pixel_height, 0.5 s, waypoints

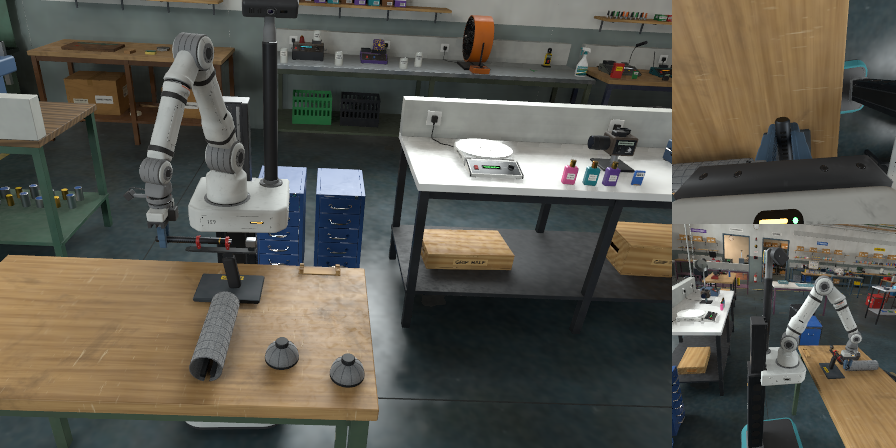R -469 781 1328, 0 100 0, 0 0 100, 18. Base. Camera 948, 2 47 89, 100 -5 0

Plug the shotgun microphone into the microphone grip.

R167240168500500500482 B500500500
